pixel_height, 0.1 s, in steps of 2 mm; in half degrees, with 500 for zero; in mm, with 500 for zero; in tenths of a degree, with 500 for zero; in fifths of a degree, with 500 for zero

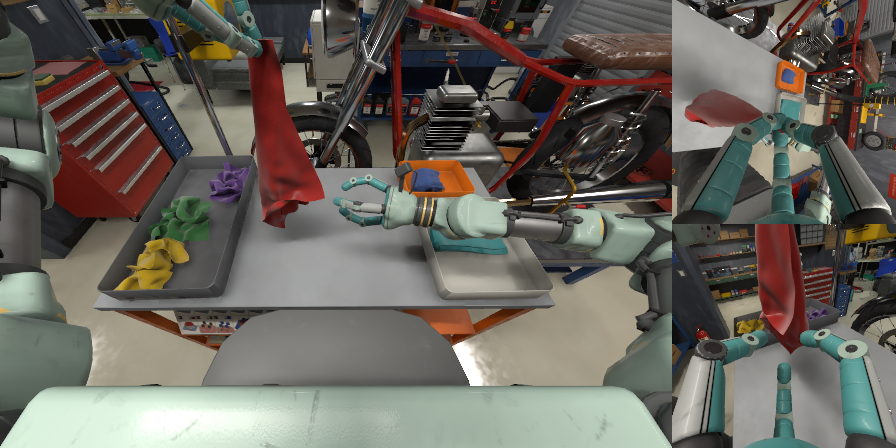R 19 357 344, -94 12 32, 32 60 73, 44, tips 0 -30 147, 26 15 146, -26 15 146. L -116 86 387, 56 68 48, 42 -73 54, 0, tips 0 2 146, 7 0 148, -5 -8 147. Base. Head 0 52. Camera 1486, 0 79 61, 100 0 0

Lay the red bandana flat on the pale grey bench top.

R330194564500500500501t500500500i500500500m500500500 L250038700500500500529t500480487i470513476m525519478 E500500
